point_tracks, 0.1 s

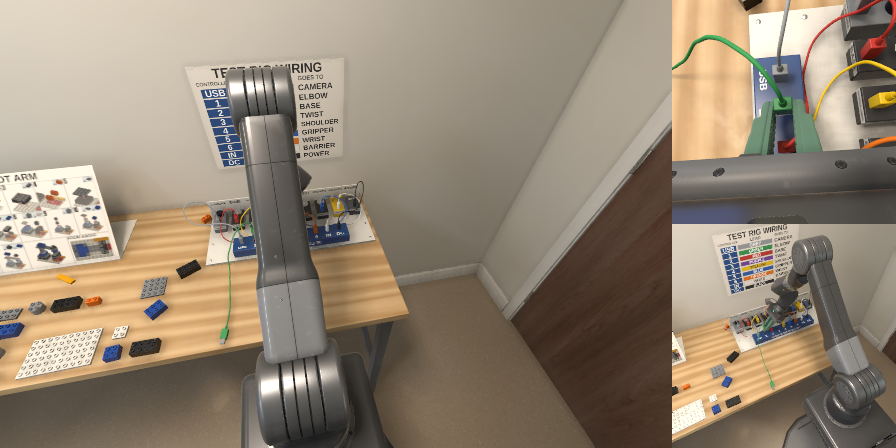R -252 20 940, -62 64 46, -19 -69 70, 16. Base. Head -12 44. Camera 755, 0 -72 -70
0: (275.4, 204.0, 0.885)
1: (255.5, 233.3, 0.927)
2: (255.5, 225.4, 0.952)
base: (0.000, 0.000, 0.000)
head: (-0.209, 0.769)

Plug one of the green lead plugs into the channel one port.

0: (274.8, 204.9, 0.886)
1: (254.9, 232.4, 0.934)
2: (254.9, 227.9, 0.948)
head: (-0.207, 0.767)
